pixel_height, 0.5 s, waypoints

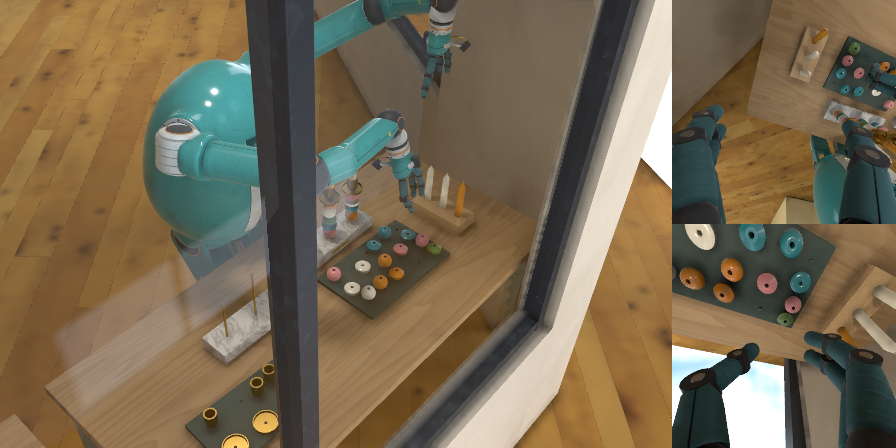R 217 1241 1490, 32 94 -11, 32 0 95, 49, tips 0 -36 145, 12 30 146, -12 30 146. L 277 1037 1753, 0 100 0, -44 0 -90, 126, tips 0 75 145, 12 -74 147, -12 -74 147. Base. Camera 1432, 1 67 75, 100 -1 0

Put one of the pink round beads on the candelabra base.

R425206151497496491498t500503501i500502501m500502501 L434079394 B500500500
